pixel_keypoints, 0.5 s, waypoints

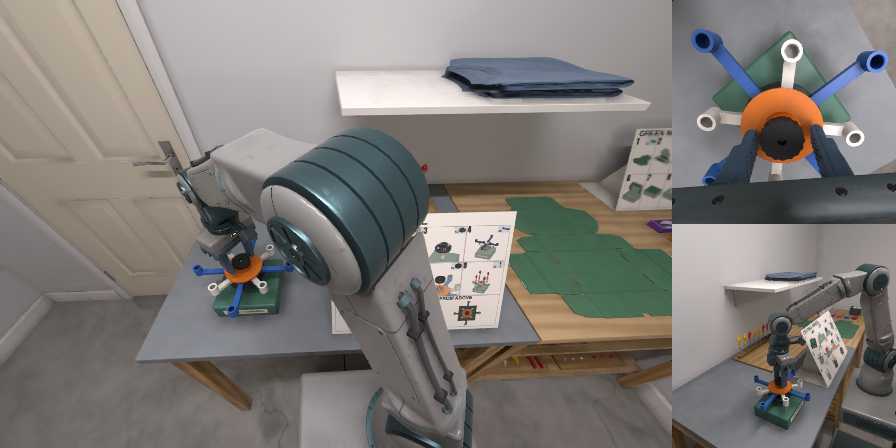R -234 88 584, 0 72 70, -51 60 -62, 52. Base. Camera 616, 0 -72 -69

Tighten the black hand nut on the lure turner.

R389499505403536507406568500 B500500500
